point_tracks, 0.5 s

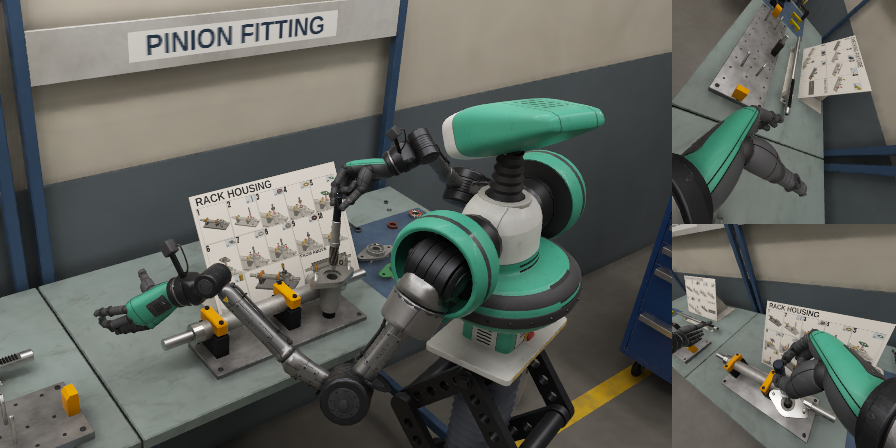R 8 -46 1665, -50 86 -10, -75 -37 54, 4, tips 17 34 124, 18 61 125, 7 45 62, -10 43 55, -22 41 51. L -429 141 1510, -66 -13 74, 60 -68 41, 96, tips 15 12 123, 21 -106 124, 4 -106 125, -13 -107 122, -28 -104 102. Base. Camera 1091, 8 -87 -49
0: (365.7, 155.8, 1.676)
1: (342.9, 204.1, 1.658)
2: (334.8, 200.3, 1.671)
3: (0.017, 0.034, 0.124)
4: (0.018, 0.061, 0.125)
5: (0.007, 0.045, 0.062)
6: (-0.010, 0.043, 0.055)
7: (-0.022, 0.041, 0.051)
10: (149.5, 306.2, 1.421)
11: (141.6, 272.7, 1.534)
12: (99.9, 314.5, 1.486)
13: (0.015, 0.012, 0.123)
14: (0.021, -0.106, 0.124)
15: (0.004, -0.106, 0.125)
16: (-0.013, -0.107, 0.122)
17: (-0.028, -0.104, 0.102)
base: (0.000, 0.000, 0.000)

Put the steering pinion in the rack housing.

0: (366.4, 160.2, 1.678)
1: (342.9, 208.2, 1.661)
2: (336.1, 204.9, 1.672)
3: (0.021, 0.054, 0.117)
4: (0.019, 0.041, 0.117)
5: (0.007, 0.045, 0.063)
6: (-0.010, 0.044, 0.055)
10: (149.6, 306.2, 1.421)
11: (141.7, 272.6, 1.534)
12: (100.0, 314.4, 1.486)
